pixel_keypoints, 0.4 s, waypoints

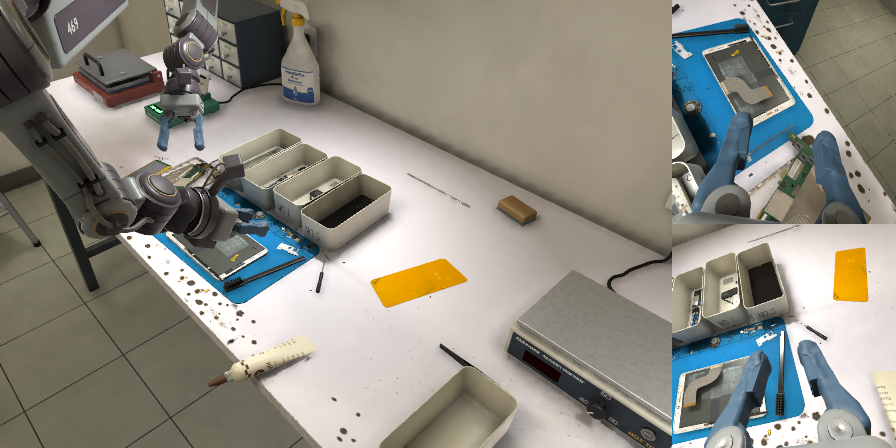R -127 -3 814, 59 12 80, 68 46 -57, 25. L -294 -154 1030, 3 98 -20, -100 2 -3, 53. Base. Camera 658, 0 -79 -62

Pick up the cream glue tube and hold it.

R352479499408486499425506499 L348291500 B579485408
